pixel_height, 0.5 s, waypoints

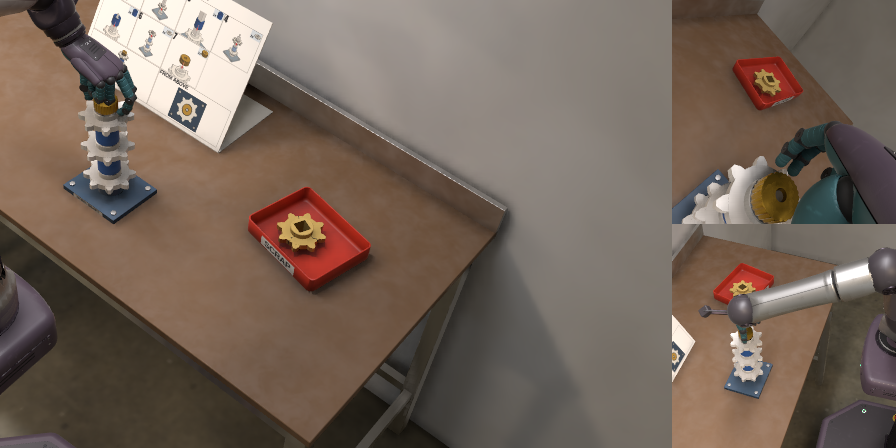R -262 1081 1258, 0 100 0, 94 0 -34, 55, tips 15 12 124, 24 81 125, 6 81 125, -10 40 66, -21 40 59. Camera 1320, 11 73 68, 99 -15 0

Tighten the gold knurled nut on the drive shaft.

R105100238501385500500t500500500i500500500m500500500r500500500l499500499
